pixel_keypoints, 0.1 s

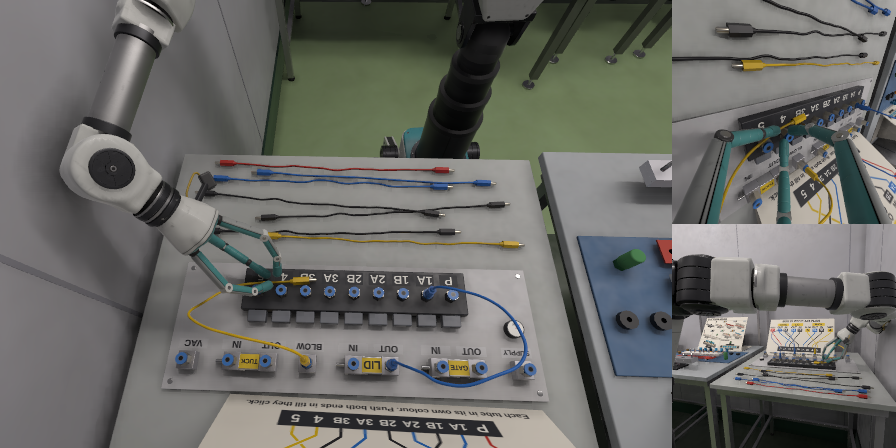R -115 90 619, 57 54 62, 62 22 -76, 13, tips 0 -13 200, 11 7 199, -11 7 199. Base. Camera 654, -1 -43 -90

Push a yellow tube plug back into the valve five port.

R380526513429574511438583511t500500500i500500500m500500500 B500500500
